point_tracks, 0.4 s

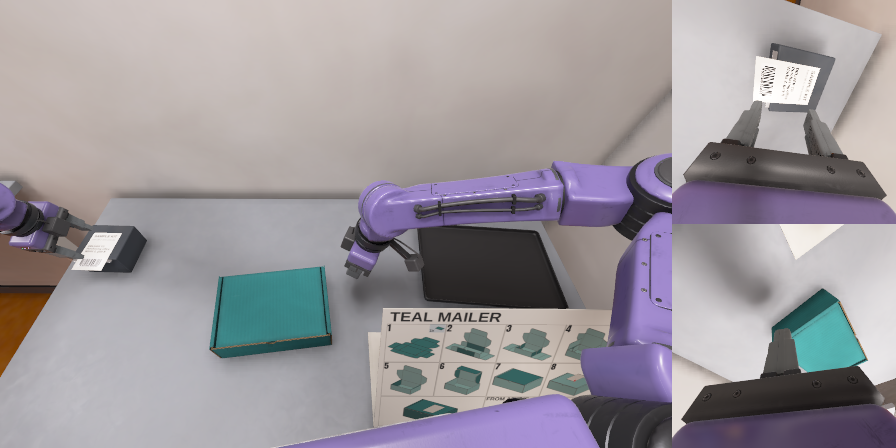R 39 100 635, -20 60 77, -37 69 -63, 0. L -607 41 701, 3 36 93, 1 -93 36, 60. Base. Head -9 53. Camera 739, 0 -60 -80
0: (369.5, 238.5, 0.542)
1: (354.8, 266.3, 0.641)
2: (351.7, 273.6, 0.629)
10: (28.0, 221.7, 0.589)
11: (83.6, 224.5, 0.715)
12: (72.7, 256.8, 0.686)
base: (0.000, 0.000, 0.000)
head: (-0.157, 0.924)

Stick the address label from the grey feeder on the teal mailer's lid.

0: (369.3, 239.6, 0.538)
1: (356.1, 267.9, 0.637)
2: (352.9, 275.3, 0.625)
10: (30.4, 233.1, 0.609)
11: (83.9, 232.8, 0.735)
12: (73.1, 264.7, 0.708)
